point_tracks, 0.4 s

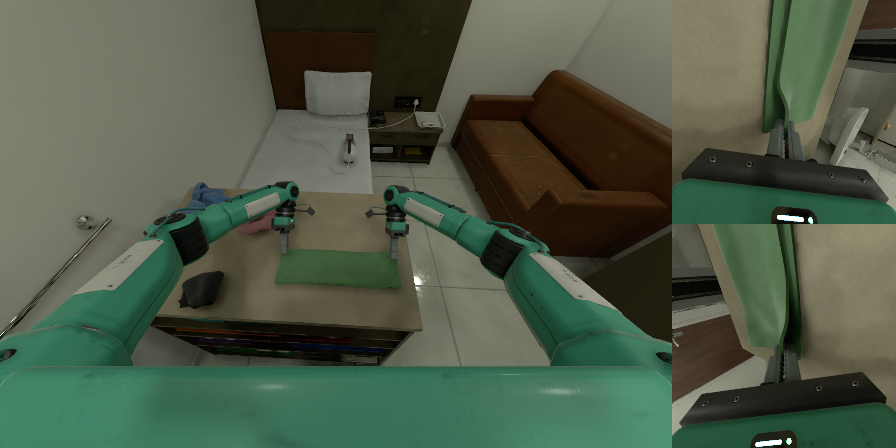R 202 110 792, -4 100 9, 4 -9 100, 3. L -185 93 804, -4 100 8, -4 8 -100, 4. Base. Head 0 50. Camera 1505, 0 -64 -77
0: (394.3, 220.4, 0.781)
1: (392.9, 255.0, 0.780)
2: (391.4, 253.5, 0.803)
10: (284.3, 215.7, 0.794)
11: (282.6, 249.7, 0.792)
12: (284.4, 248.4, 0.816)
base: (0.000, 0.000, 0.000)
head: (0.000, 0.872)

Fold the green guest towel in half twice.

0: (394.0, 220.9, 0.785)
1: (392.5, 255.3, 0.785)
2: (391.3, 254.0, 0.805)
10: (284.6, 216.2, 0.799)
11: (282.8, 250.1, 0.795)
12: (284.7, 248.8, 0.821)
